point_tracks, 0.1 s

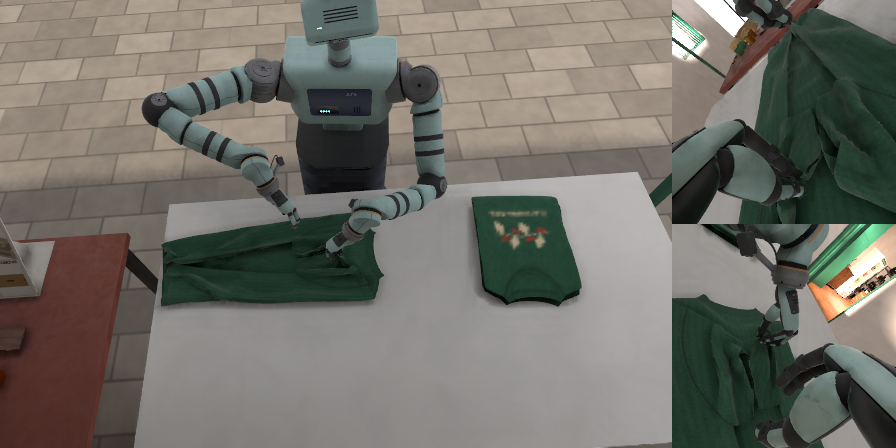R -138 -19 1334, 4 50 87, 66 64 -39, 39, tips 13 14 104, 18 65 105, 3 65 105. L 0 91 1364, 4 50 86, 88 -42 21, 0, tips 13 -30 106, 18 -41 105, 6 -43 107. Base. Camera 1284, -4 -50 -87
0: (282.6, 194.3, 1.230)
1: (282.0, 210.4, 1.346)
2: (294.4, 223.1, 1.323)
3: (0.013, 0.014, 0.104)
4: (0.018, 0.065, 0.105)
5: (0.003, 0.065, 0.105)
10: (333.4, 234.1, 1.260)
11: (337.9, 251.8, 1.366)
12: (332.0, 254.7, 1.362)
13: (0.013, -0.030, 0.106)
14: (0.018, -0.041, 0.105)
15: (0.006, -0.043, 0.107)
base: (0.000, 0.000, 0.000)

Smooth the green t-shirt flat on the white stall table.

0: (282.6, 194.2, 1.230)
1: (282.1, 210.4, 1.346)
2: (294.4, 223.1, 1.323)
3: (0.013, 0.013, 0.104)
4: (0.018, 0.066, 0.105)
5: (0.004, 0.065, 0.105)
10: (333.4, 233.9, 1.258)
11: (337.9, 251.6, 1.364)
12: (332.0, 254.5, 1.360)
13: (0.016, -0.057, 0.094)
14: (0.016, -0.025, 0.098)
15: (0.004, -0.033, 0.101)
